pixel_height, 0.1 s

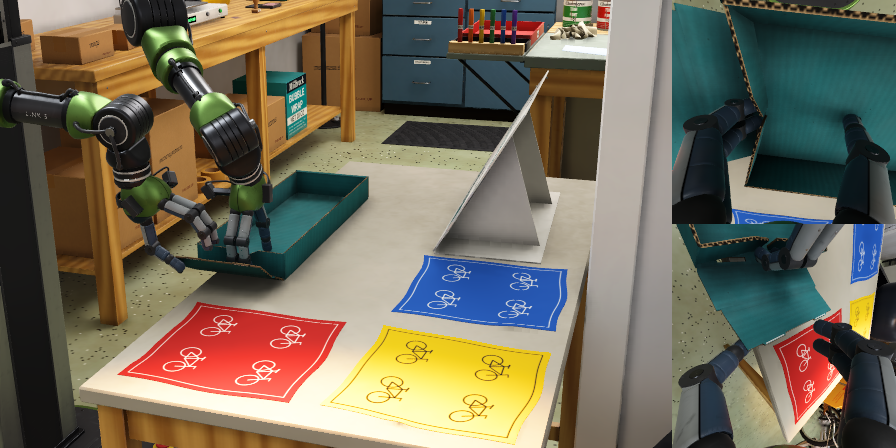R -241 550 1421, 64 76 -14, 69 -64 -34, 65, tips 0 -42 146, 12 40 147, -12 40 147. L -159 601 1526, -2 100 -7, 33 7 94, 91, tips 0 76 145, 12 -31 146, -12 -32 147. Base. Camera 621, 0 34 94, 100 1 0

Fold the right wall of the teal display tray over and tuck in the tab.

R193244082506502501497t500503501i500501500m500501500 L249258015497500501496t500497501i500500500m500500500 B500500500
